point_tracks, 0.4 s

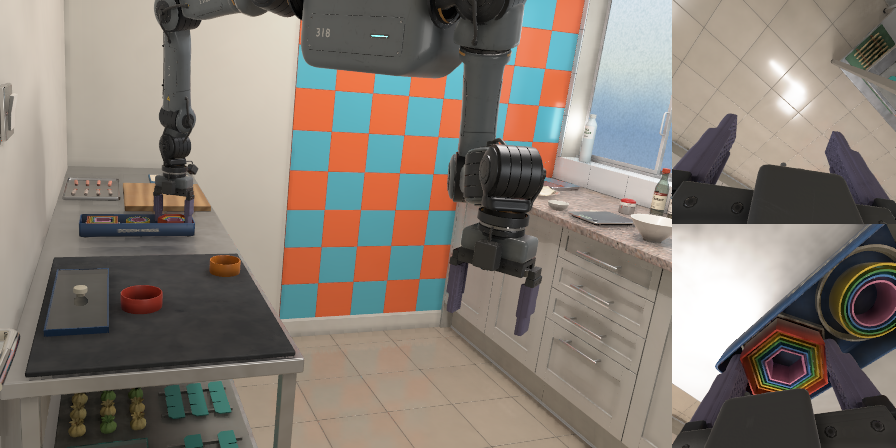R -464 -16 1758, -9 96 25, -98 -13 16, 80. L 218 129 889, -9 96 26, -79 -23 57, 94. Base. Camera 524, 9 -96 -26
0: (173.3, 175.9, 1.727)
1: (188.7, 219.6, 1.750)
2: (156.1, 215.0, 1.766)
10: (499.4, 232.8, 0.858)
11: (450.8, 300.6, 0.922)
12: (524.3, 325.1, 0.857)
base: (0.000, 0.000, 0.000)

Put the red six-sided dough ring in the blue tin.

0: (173.1, 177.3, 1.729)
1: (188.3, 220.9, 1.752)
2: (156.2, 216.3, 1.768)
